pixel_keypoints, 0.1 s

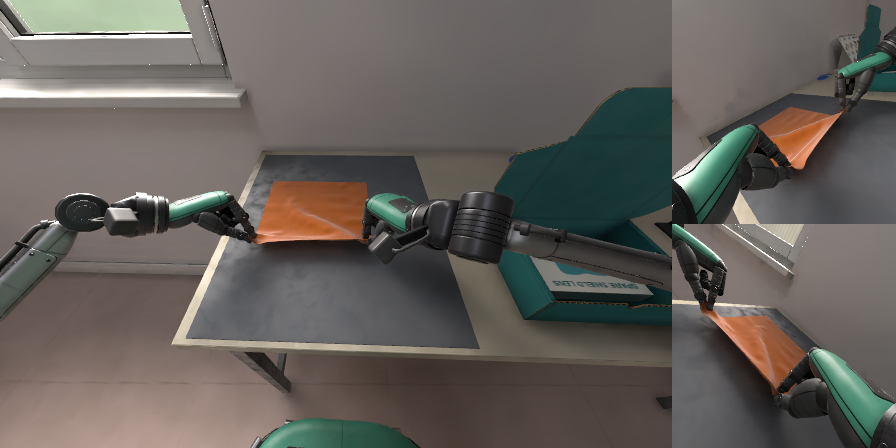R 62 26 452, -20 53 82, -37 -82 44, 0, tips 13 38 126, 17 50 125, 6 45 63, -10 43 56, -22 41 51. L -170 22 459, 53 61 60, -51 79 -35, 0, tips 13 -43 125, 17 -52 126, 7 -45 63, -10 -43 56, -22 -41 51. Base. Head 3 34. Camera 395, -1 -67 -74

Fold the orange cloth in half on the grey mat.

R556479488533541488529527489t505531486i505473486m500500500r500500500l500500500 L356470479407537486414524487t505472488i506529486m500500500r500500500l501501501 E501500
